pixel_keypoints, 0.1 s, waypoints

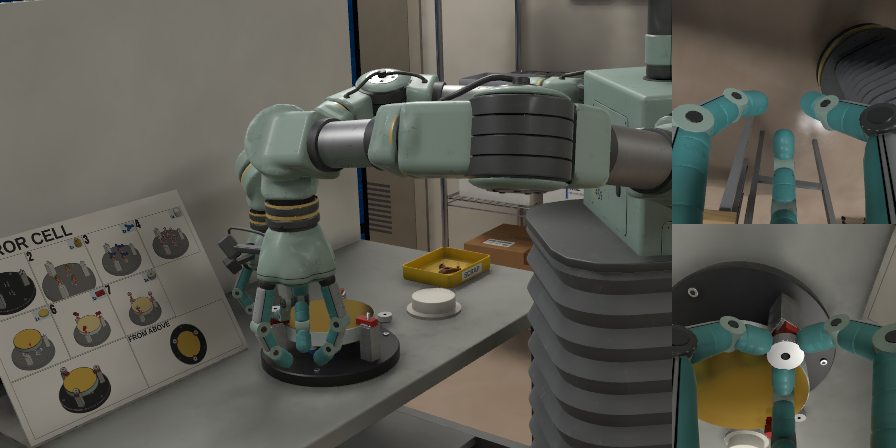R -95 148 1553, 6 96 27, -38 -23 90, 21, tips 0 -18 131, 17 9 132, -16 9 132. L -38 144 1110, 6 96 27, -2 -27 96, 29, tips 0 23 146, 20 -11 147, -19 -11 147. Base. Camera 647, -6 -96 -27

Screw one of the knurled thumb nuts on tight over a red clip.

R434529500438640504443631496t500503498i491497495m508496495 L459537500467672502466699498t500500500i500500500m500500500 B500500501
